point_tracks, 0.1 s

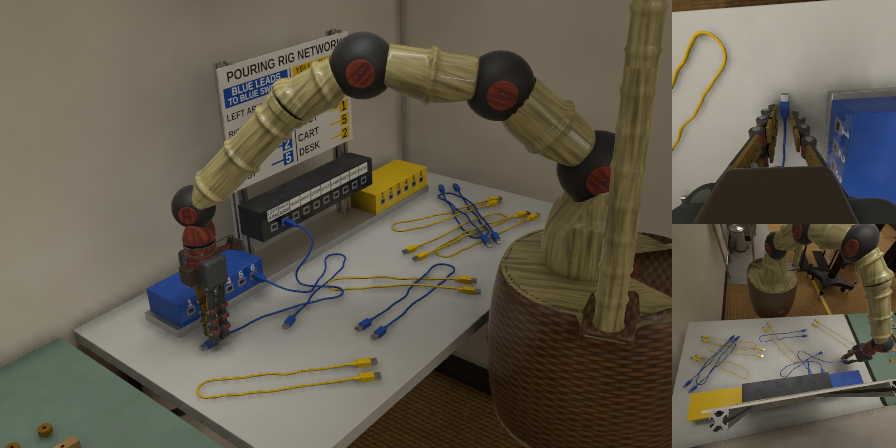R -250 215 1464, 6 89 45, -74 -26 62, 21. Base. Camera 864, -6 -89 -44
0: (204.4, 277.7, 1.410)
1: (218.9, 331.6, 1.451)
2: (206.2, 324.6, 1.476)
base: (0.000, 0.000, 0.000)

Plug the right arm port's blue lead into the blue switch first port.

0: (204.4, 278.5, 1.413)
1: (218.9, 332.4, 1.454)
2: (206.2, 325.3, 1.479)
